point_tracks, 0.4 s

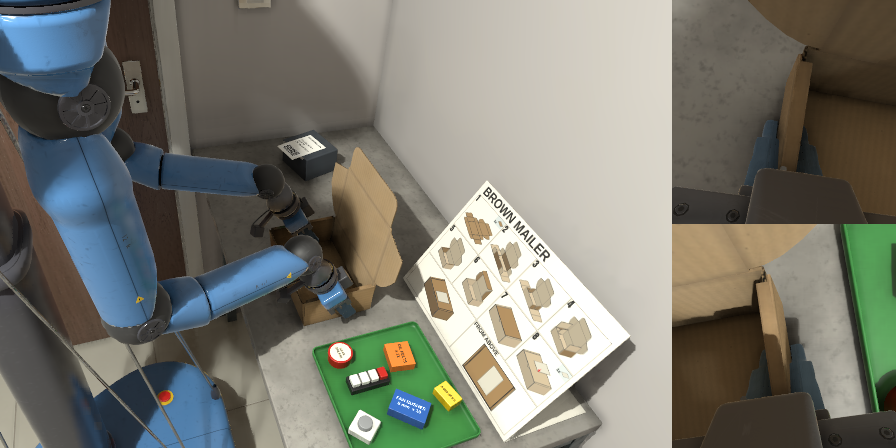R 21 180 1163, 37 55 75, 38 65 -66, 15. L -62 33 1316, 38 55 74, 37 64 -67, 14. Base. Camera 1726, 9 -74 -66
0: (323.1, 280.3, 1.074)
1: (341.6, 300.3, 1.175)
2: (347.9, 312.4, 1.152)
10: (287.6, 208.3, 1.227)
11: (312.0, 241.0, 1.305)
12: (307.3, 231.8, 1.328)
base: (0.000, 0.000, 0.000)

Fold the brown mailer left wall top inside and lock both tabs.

0: (317.0, 289.4, 1.084)
1: (338.9, 307.6, 1.183)
2: (344.7, 318.7, 1.162)
10: (283.5, 214.2, 1.236)
11: (309.9, 244.5, 1.314)
12: (305.7, 236.2, 1.334)
